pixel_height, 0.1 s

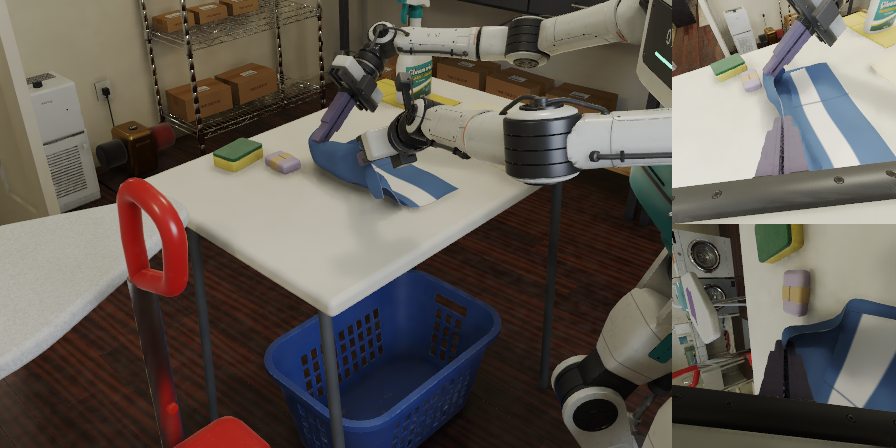R -51 616 1362, -53 59 -60, 53 79 30, 3. L 38 594 1225, -36 58 73, 90 0 44, 2. Camera 687, -2 51 86, 100 3 0

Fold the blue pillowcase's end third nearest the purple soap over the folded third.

R329135070500499500502 L375152095501506502502
